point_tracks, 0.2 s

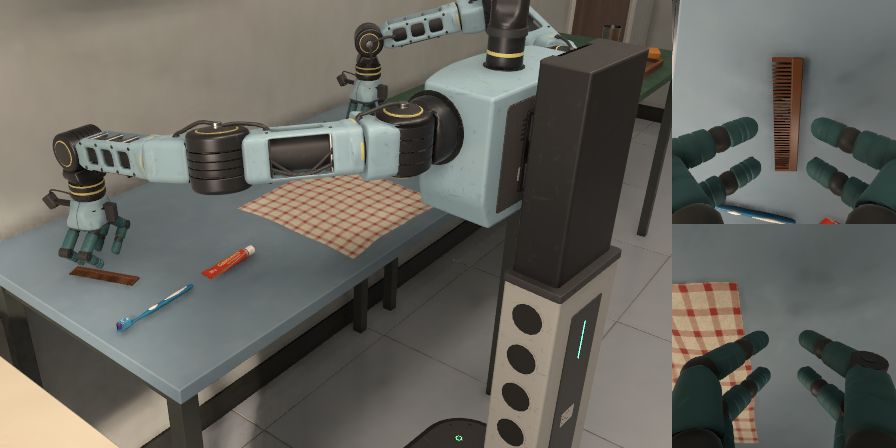R 75 -223 1773, 0 89 46, 65 -36 67, 24, tips 19 -20 131, 19 20 131, -19 20 131, -19 -20 131. L -425 69 1326, 0 89 46, 29 -44 85, 36, tips 19 26 111, 19 -26 110, -19 -26 110, -19 26 110. Base. Camera 715, 0 -88 -47
0: (367.0, 81.9, 1.717)
1: (360.5, 133.0, 1.758)
2: (371.9, 128.0, 1.788)
3: (0.019, -0.020, 0.131)
4: (0.019, 0.020, 0.131)
5: (-0.019, 0.020, 0.131)
6: (-0.019, -0.020, 0.131)
10: (88.9, 201.2, 1.271)
11: (107.5, 253.7, 1.350)
12: (89.9, 268.9, 1.303)
13: (0.019, 0.026, 0.111)
14: (0.019, -0.026, 0.110)
15: (-0.019, -0.026, 0.110)
16: (-0.019, 0.026, 0.110)
base: (0.000, 0.000, 0.000)

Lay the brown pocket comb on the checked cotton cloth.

0: (366.9, 82.0, 1.718)
1: (360.5, 133.0, 1.759)
2: (371.8, 128.0, 1.788)
4: (0.019, 0.020, 0.132)
5: (-0.019, 0.020, 0.132)
10: (92.9, 213.2, 1.286)
11: (111.1, 264.5, 1.365)
12: (93.8, 279.8, 1.318)
13: (0.019, 0.026, 0.110)
